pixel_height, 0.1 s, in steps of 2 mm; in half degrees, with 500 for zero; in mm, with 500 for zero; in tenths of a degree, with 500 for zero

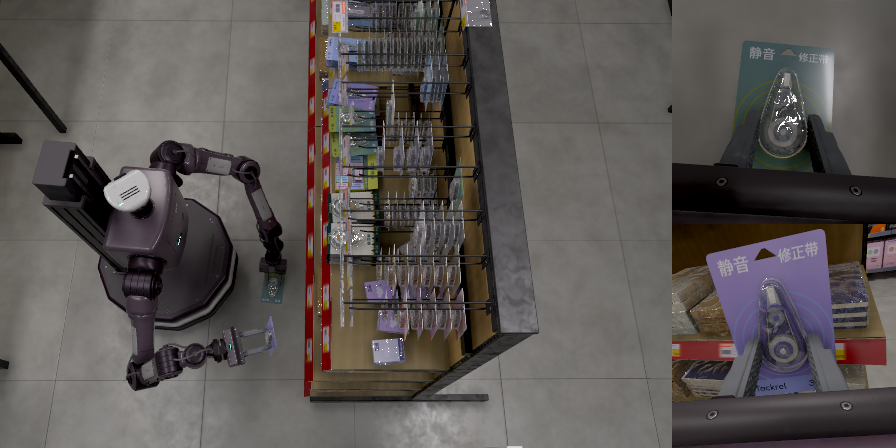R -182 1794 335, 94 18 28, 26 11 -96, 40. L -228 2473 700, -5 84 -54, -100 0 9, 40. Base. Camera 2490, 2 93 37, 100 -2 0

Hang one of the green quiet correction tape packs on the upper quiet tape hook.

R264338348500500500493 L272282009500500500493 B500500500
